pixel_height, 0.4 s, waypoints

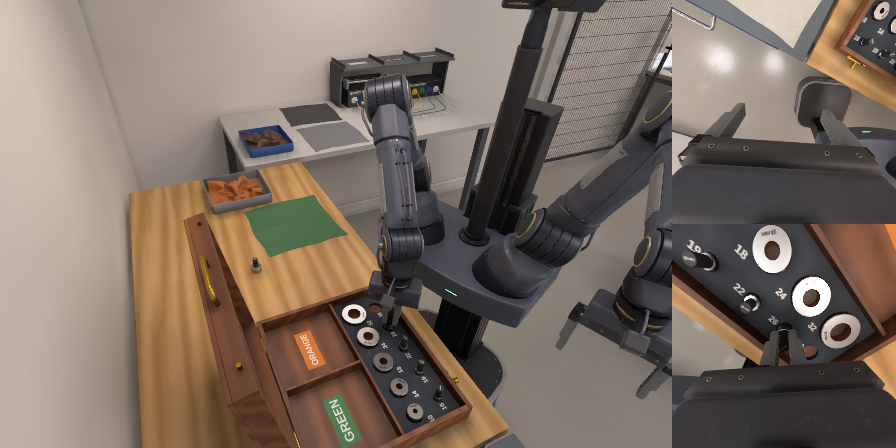R 142 720 600, 0 100 0, -96 0 27, 13. L 439 549 369, 0 100 0, -70 0 71, 110. Base. Camera 772, 1 60 80, 100 -2 0

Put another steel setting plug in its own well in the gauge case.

R389319045500500500487 L599363224500500500500 B500500500
